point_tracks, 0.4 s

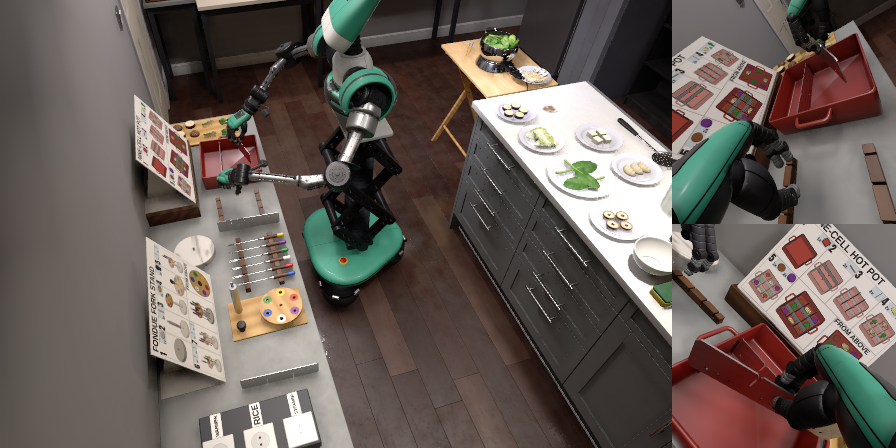R -416 -350 2076, -12 72 68, -85 28 -44, 0, tips 15 41 124, 24 52 125, 5 53 125, -10 43 56, -22 42 51. L -396 -135 1902, -8 57 82, 65 65 -39, 27, tips 15 -26 124, 23 -68 125, 6 -68 125, -10 -40 66, -22 -39 60. Base. Camera 1435, 0 -67 -74
0: (236.3, 115.7, 1.994)
1: (239.1, 139.9, 2.081)
2: (234.6, 140.8, 2.072)
3: (0.015, 0.041, 0.124)
4: (0.024, 0.052, 0.125)
5: (0.005, 0.053, 0.125)
6: (-0.010, 0.043, 0.056)
7: (-0.022, 0.042, 0.051)
10: (230.2, 167.7, 1.804)
11: (236.5, 192.0, 1.893)
12: (229.6, 184.4, 1.911)
13: (0.015, -0.026, 0.124)
14: (0.023, -0.068, 0.125)
15: (0.006, -0.068, 0.125)
16: (-0.010, -0.040, 0.066)
17: (-0.022, -0.039, 0.060)
base: (0.000, 0.000, 0.000)

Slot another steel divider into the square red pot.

0: (236.3, 115.5, 1.994)
1: (239.1, 139.7, 2.080)
2: (234.5, 140.7, 2.071)
3: (0.017, 0.059, 0.117)
4: (0.022, 0.043, 0.121)
5: (0.006, 0.046, 0.121)
6: (-0.011, 0.043, 0.056)
10: (234.1, 180.4, 1.756)
11: (239.9, 205.9, 1.841)
12: (236.0, 196.2, 1.866)
13: (0.015, -0.024, 0.124)
14: (0.023, -0.069, 0.125)
15: (0.006, -0.069, 0.125)
17: (-0.021, -0.039, 0.059)
